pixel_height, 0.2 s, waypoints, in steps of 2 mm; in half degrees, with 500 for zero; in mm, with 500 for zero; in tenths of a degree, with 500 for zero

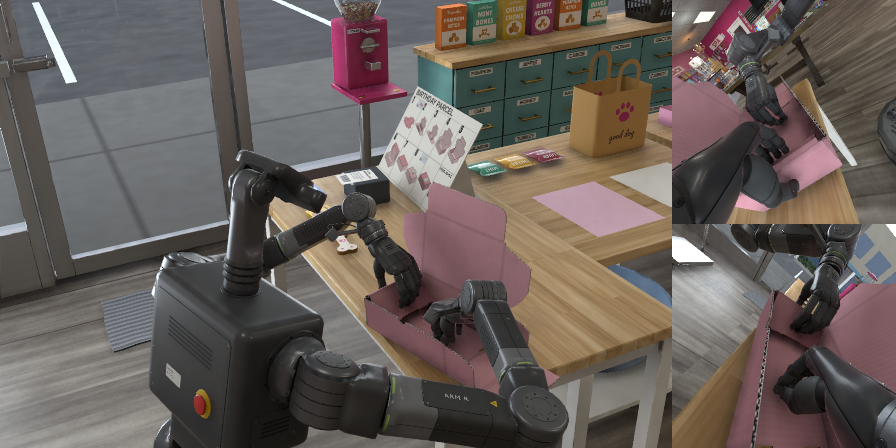R 176 962 1330, -4 99 11, -38 -12 92, 0, tips 12 49 121, 21 47 124, 4 51 124, -12 51 121, -28 53 109. L 84 928 1459, 8 99 -10, -63 13 77, 40, tips 15 -21 124, 21 -75 125, 4 -76 125, -12 -73 122, -27 -74 109. Base. Camera 1738, -2 45 89, 100 5 0

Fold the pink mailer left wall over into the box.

R442348381498500500500t507525486i498485493m501492497r500501500l500500500 L394298405500500500486t500497499i500500500m500500500r500502500l500501500 B500500500
